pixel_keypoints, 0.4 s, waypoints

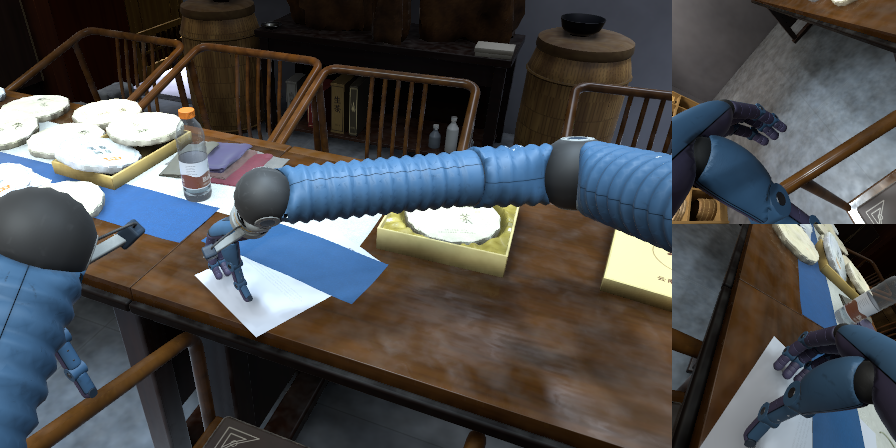R -178 102 968, 0 84 55, -64 -42 64, 68, tips 15 0 143, 23 83 143, 6 82 142, -10 84 137. L -327 160 609, 0 84 55, 92 22 -33, 116, tips 15 27 139, 23 -111 142, 6 -111 142, -11 -111 137. Camera 652, 0 -83 -55

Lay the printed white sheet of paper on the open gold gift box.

R392512509414615507386577510t500500500i500500500m500500500r500500500 L170589500252743500162687500
